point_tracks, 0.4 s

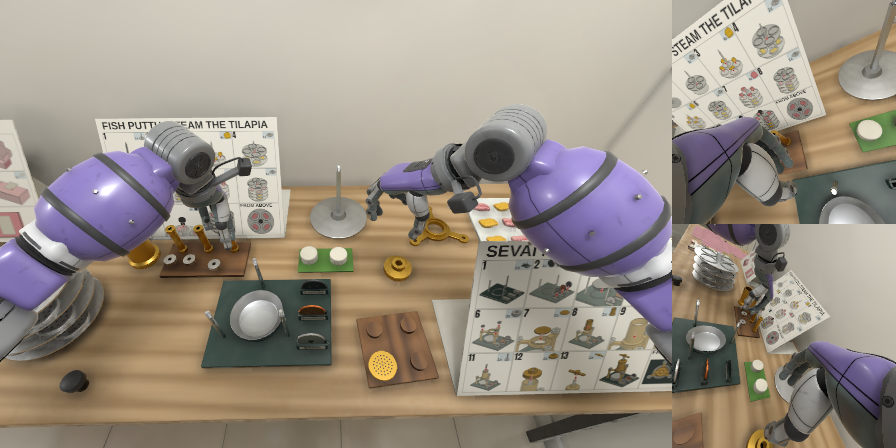R 102 -3 523, 0 67 74, -76 -48 43, 60, tips 15 10 124, 24 85 125, 7 85 125, -10 40 66. L -219 31 605, 11 90 43, 32 38 -87, 18, tips 15 -30 125, 24 -64 126, 7 -64 125, -10 -41 66. Base. Head 0 48. Camera 621, 0 -67 -74
0: (405.7, 165.1, 0.434)
1: (413.8, 232.4, 0.506)
2: (374.7, 210.4, 0.540)
3: (0.015, 0.010, 0.124)
4: (0.024, 0.085, 0.125)
5: (0.007, 0.085, 0.125)
6: (-0.010, 0.040, 0.066)
10: (208.9, 181.2, 0.553)
11: (226.3, 242.4, 0.588)
12: (226.0, 234.3, 0.622)
13: (0.015, -0.030, 0.125)
14: (0.024, -0.064, 0.126)
15: (0.007, -0.064, 0.125)
16: (-0.010, -0.041, 0.066)
base: (0.000, 0.000, 0.000)
head: (-0.001, 0.838)

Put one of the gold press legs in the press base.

0: (405.7, 165.1, 0.434)
1: (413.6, 232.3, 0.506)
2: (374.8, 210.5, 0.540)
10: (203.4, 169.7, 0.571)
11: (218.2, 223.8, 0.638)
12: (223.0, 208.5, 0.673)
13: (0.015, -0.024, 0.125)
14: (0.024, -0.069, 0.126)
15: (0.007, -0.069, 0.125)
head: (-0.001, 0.837)
